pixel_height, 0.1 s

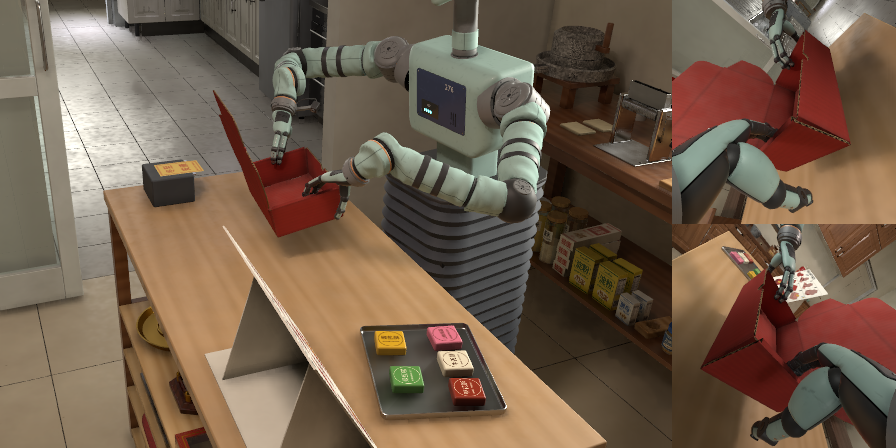R -107 733 1783, -11 98 -15, -8 -16 -98, 58, tips 13 2 104, 17 70 105, 3 76 105. L 14 739 1513, -20 98 0, 81 16 -57, 68, tips 13 -10 105, 21 -86 103, 8 -94 104. Base. Camera 877, 2 46 89, 100 -5 0

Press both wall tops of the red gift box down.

R270164123500501501484t500500500i500491499m499470491 L321219117500494501483t500502499i497514502m497517501
